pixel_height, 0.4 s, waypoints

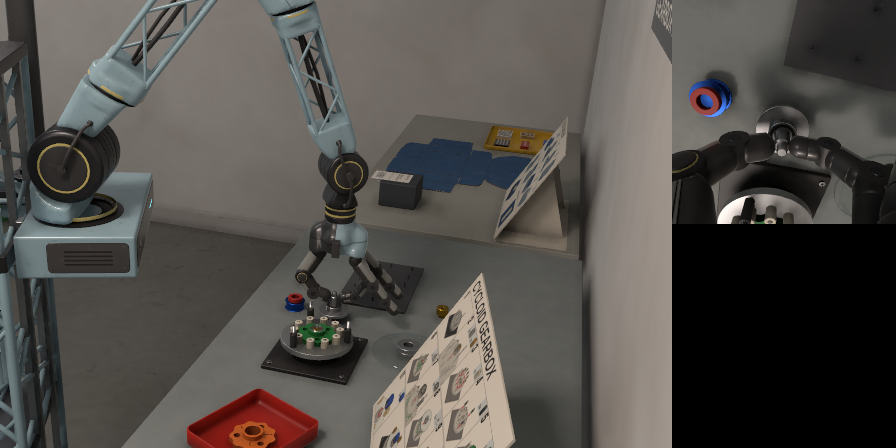R 36 749 1453, 0 100 0, 99 0 -10, 12, tips 0 -21 158, 30 124 158, 0 15 160, -30 118 163. Camera 792, 2 37 93, 100 -5 0

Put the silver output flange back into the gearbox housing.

R334285078500500500488t500508496i500486511m500488494r500491507
